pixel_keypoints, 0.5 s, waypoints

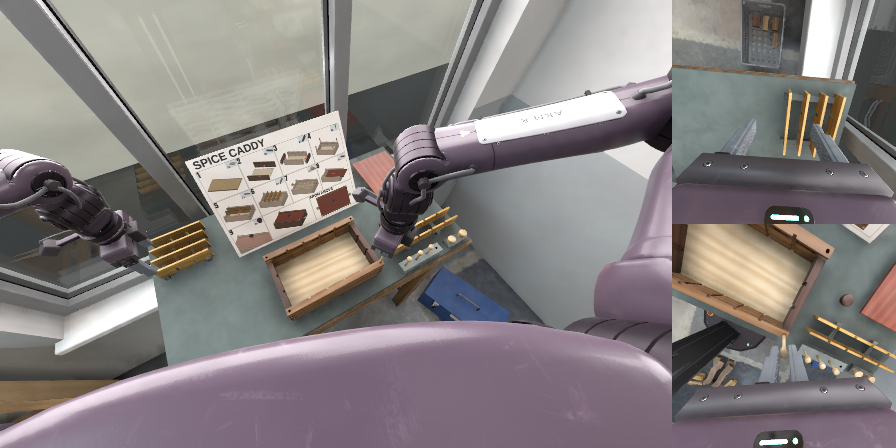R 119 59 595, 0 52 85, 50 -73 45, 13. L -462 81 610, 0 53 85, -48 -74 46, 78. Base. Camera 712, 0 -53 -85

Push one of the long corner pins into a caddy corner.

R559499515547543518550533508 L275511499 B500500500
